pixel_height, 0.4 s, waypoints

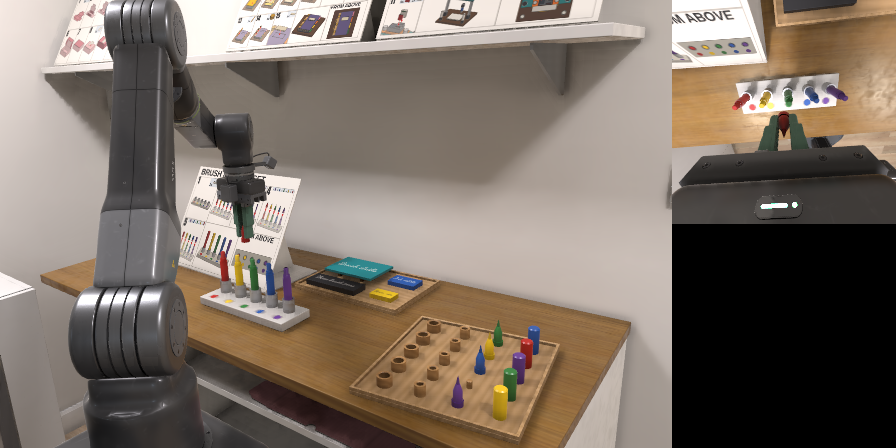R -219 340 1183, 0 100 0, 78 0 -62, 14. Base. Camera 529, -1 27 96, 100 4 0

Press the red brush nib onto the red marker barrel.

R220230176500500500486 B500500500
